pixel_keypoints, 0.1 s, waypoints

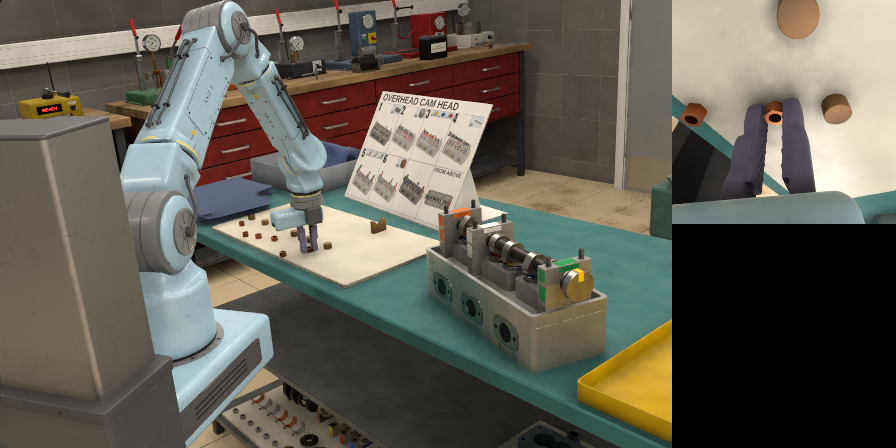R -52 45 1494, 9 94 32, 92 -20 34, 12. Base. Camera 535, -9 -94 -32

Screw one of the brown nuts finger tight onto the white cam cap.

R468436495470518496479516493 B500500500
